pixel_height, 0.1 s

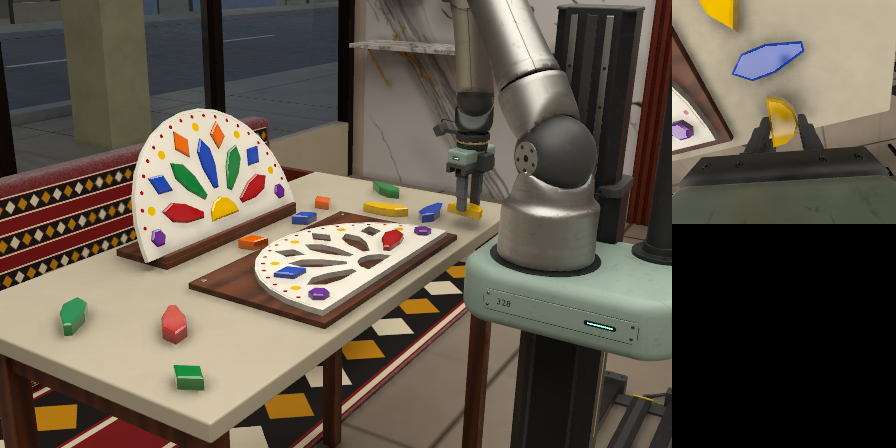R 283 481 1562, 0 100 0, 69 0 73, 39. Base. Camera 527, 0 32 95, 100 -1 0

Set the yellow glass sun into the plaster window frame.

R466194065500500500490 B500500500
